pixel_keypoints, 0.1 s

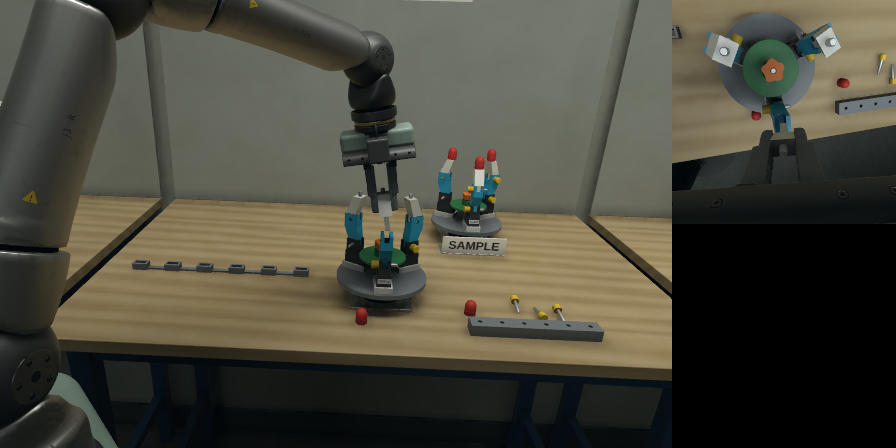R 78 -34 801, 14 93 35, 99 -12 -10, 19. Base. Camera 465, 3 -93 -37

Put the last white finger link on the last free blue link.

R538361501541472500554469502
